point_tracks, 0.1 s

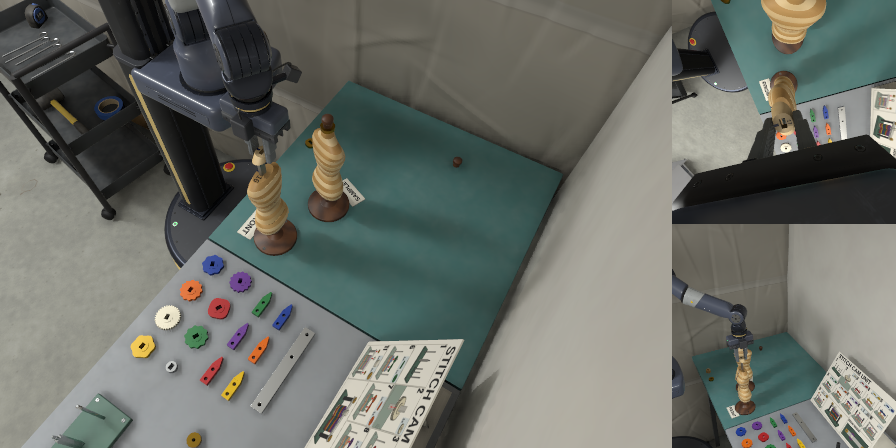R -137 -134 883, 0 53 85, 85 45 -27, 28. Base. Camera 986, 1 -53 -85
0: (252.0, 102.6, 0.781)
1: (250.9, 145.5, 0.890)
2: (271.7, 155.9, 0.877)
base: (0.000, 0.000, 0.000)

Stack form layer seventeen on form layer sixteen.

0: (249.5, 104.7, 0.780)
1: (249.8, 147.8, 0.888)
2: (268.5, 157.3, 0.876)
